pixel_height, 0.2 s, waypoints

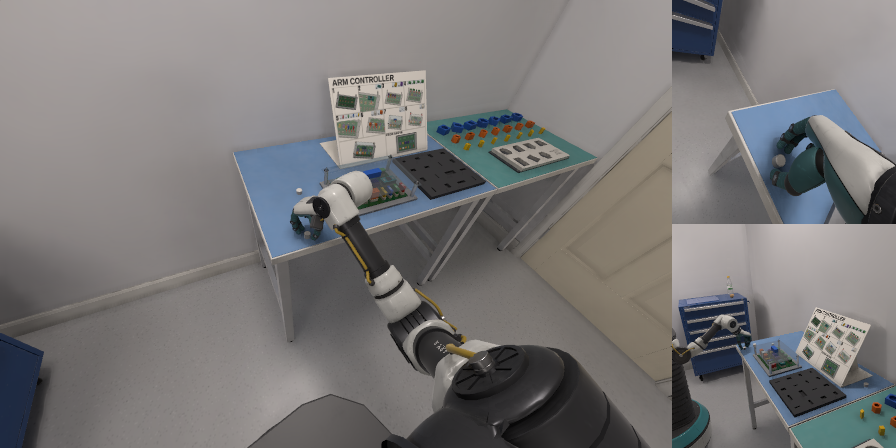R -32 553 476, 0 100 0, -85 0 53, 31, tips 15 24 124, 24 70 126, 6 70 125, -10 41 66, -21 39 60. Base. Head -36 40. Camera 574, 6 73 68, 100 -9 0

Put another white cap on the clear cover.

R306232020500500500486t500507500i500490500m500491500r500500500l499500500 B500500500
